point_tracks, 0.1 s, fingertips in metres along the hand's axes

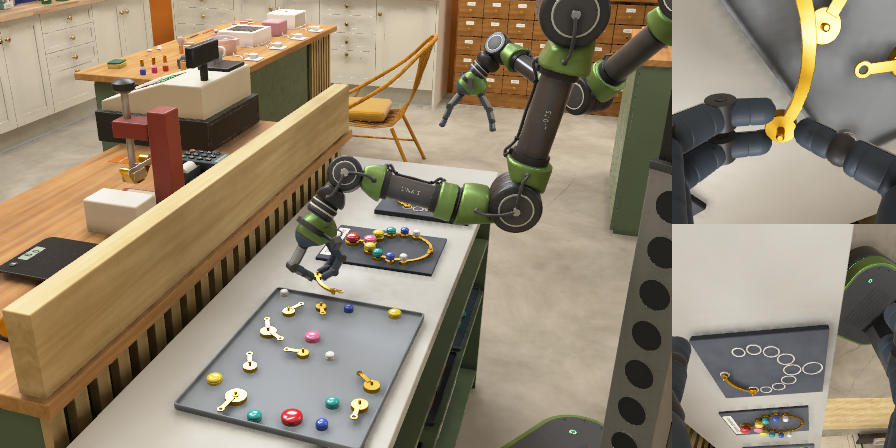R 391 -296 2173, -8 98 17, 95 13 -30, 126, tips 0 -75 146, 12 74 147, -12 74 147. L -41 117 1560, 0 91 41, -87 21 -46, 12, tips 0 15 129, 12 -14 131, -12 -14 131. Base. Camera 1608, 0 -91 -41
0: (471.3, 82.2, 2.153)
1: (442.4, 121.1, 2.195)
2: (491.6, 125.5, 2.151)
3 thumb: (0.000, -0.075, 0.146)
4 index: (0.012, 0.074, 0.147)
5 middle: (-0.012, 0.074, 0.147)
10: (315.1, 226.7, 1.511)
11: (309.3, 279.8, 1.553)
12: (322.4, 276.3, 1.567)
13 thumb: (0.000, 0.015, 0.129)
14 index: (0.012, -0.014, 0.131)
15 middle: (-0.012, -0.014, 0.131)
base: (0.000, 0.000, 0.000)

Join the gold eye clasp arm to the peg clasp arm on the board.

10: (318.9, 220.4, 1.542)
11: (315.3, 271.9, 1.587)
12: (323.8, 270.1, 1.595)
13 thumb: (0.000, 0.012, 0.127)
14 index: (0.012, -0.012, 0.130)
15 middle: (-0.012, -0.011, 0.129)
base: (0.000, 0.000, 0.001)
